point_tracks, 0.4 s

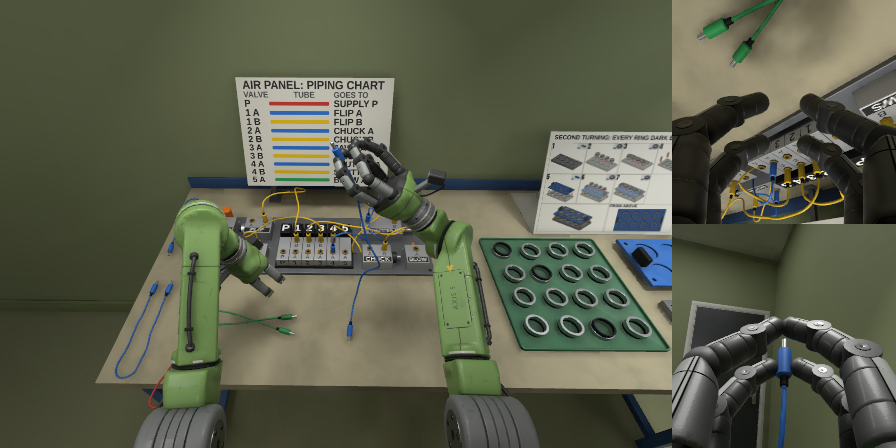R 23 -116 541, -75 -59 -29, 32 -72 62, 0, tips 19 -7 146, 18 6 146, -18 12 147, -18 -12 147. L -158 123 747, 24 47 85, -73 -49 48, 22, tips 18 19 146, 18 -19 147, -18 -19 146, -18 19 147. Base. Head 0 46. Camera 743, 0 -70 -72
0: (399.7, 197.3, 0.576)
1: (347.2, 156.5, 0.534)
2: (350.8, 149.4, 0.547)
3: (0.019, -0.007, 0.146)
4: (0.018, 0.006, 0.146)
5: (-0.018, 0.012, 0.147)
6: (-0.018, -0.012, 0.147)
10: (240.1, 257.2, 0.645)
11: (260.0, 272.0, 0.757)
12: (271.5, 282.4, 0.737)
13: (0.018, 0.019, 0.146)
14: (0.018, -0.019, 0.147)
15: (-0.018, -0.019, 0.146)
16: (-0.018, 0.019, 0.147)
base: (0.000, 0.000, 0.000)
head: (0.000, 0.798)

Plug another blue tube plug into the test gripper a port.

0: (393.0, 186.2, 0.564)
1: (342.2, 140.9, 0.516)
2: (346.0, 133.9, 0.529)
3: (0.019, -0.004, 0.145)
4: (0.018, 0.001, 0.143)
5: (-0.018, 0.005, 0.144)
6: (-0.018, -0.004, 0.144)
10: (249.5, 263.6, 0.649)
11: (268.5, 277.6, 0.761)
12: (279.7, 288.5, 0.740)
13: (0.018, 0.018, 0.146)
15: (-0.018, -0.020, 0.146)
16: (-0.018, 0.020, 0.146)
